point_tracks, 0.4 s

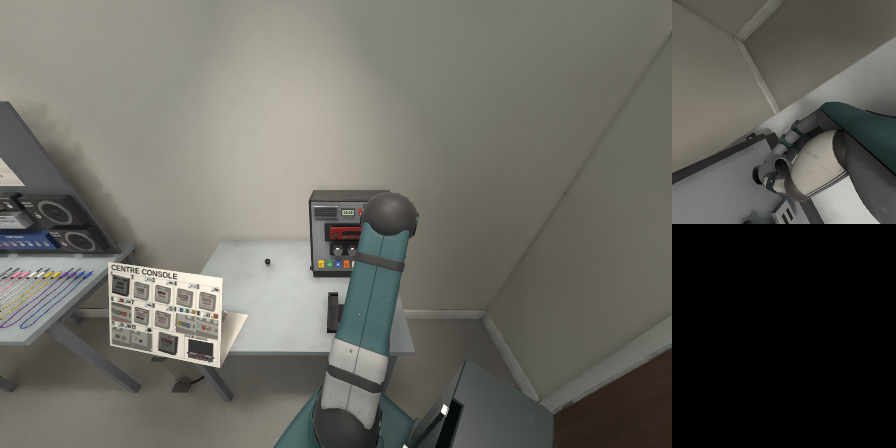R 203 186 942, -4 -30 95, 42 86 29, 23, tips 15 28 124, 22 64 125, 4 68 125. Base. Head -50 36. Camera 808, 0 -81 -58
0: (391.3, 283.1, 0.828)
1: (381.4, 263.1, 0.936)
2: (385.1, 271.3, 0.948)
3: (0.015, 0.028, 0.124)
4: (0.022, 0.064, 0.125)
5: (0.004, 0.068, 0.125)
base: (0.000, 0.000, 0.000)
head: (-0.872, 0.622)

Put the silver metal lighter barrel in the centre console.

0: (392.3, 279.9, 0.832)
1: (382.2, 263.2, 0.944)
2: (384.6, 268.7, 0.951)
3: (0.017, 0.047, 0.119)
4: (0.020, 0.053, 0.121)
5: (0.005, 0.059, 0.121)
head: (-0.874, 0.622)
